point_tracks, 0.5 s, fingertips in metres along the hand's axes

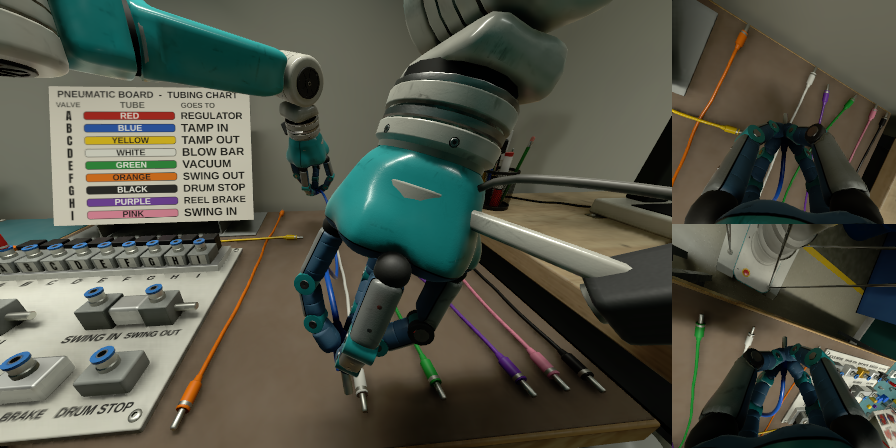R 10 82 152, -30 92 26, -93 -34 14, 4, tips 0 -4 122, 6 0 122, 0 13 121, -13 0 121. L -50 -83 507, 7 67 74, 22 -74 64, 5, tips 0 6 122, 5 0 123, 0 -13 122, -14 0 122. Base. Head 0 25. Camera 249, 0 -91 -42
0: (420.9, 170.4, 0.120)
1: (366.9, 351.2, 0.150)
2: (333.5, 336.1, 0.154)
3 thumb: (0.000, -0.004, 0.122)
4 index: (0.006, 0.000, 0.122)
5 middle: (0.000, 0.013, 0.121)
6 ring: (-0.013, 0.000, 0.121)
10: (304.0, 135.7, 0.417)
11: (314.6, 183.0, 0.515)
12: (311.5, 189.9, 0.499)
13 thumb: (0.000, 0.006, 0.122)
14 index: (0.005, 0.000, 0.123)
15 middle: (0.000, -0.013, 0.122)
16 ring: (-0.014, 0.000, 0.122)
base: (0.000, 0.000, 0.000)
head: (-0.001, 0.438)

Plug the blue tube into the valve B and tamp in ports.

0: (440.2, 134.6, 0.117)
1: (369.5, 306.5, 0.163)
2: (343.9, 296.1, 0.164)
3 thumb: (0.000, 0.005, 0.116)
4 index: (-0.009, 0.000, 0.112)
5 middle: (0.001, 0.001, 0.115)
6 ring: (-0.002, 0.001, 0.115)
10: (292.0, 119.5, 0.420)
11: (310.6, 174.6, 0.500)
12: (310.2, 178.6, 0.484)
13 thumb: (0.000, -0.004, 0.117)
14 index: (-0.010, 0.000, 0.113)
15 middle: (0.000, 0.000, 0.115)
16 ring: (-0.001, 0.000, 0.116)
base: (0.000, 0.000, 0.001)
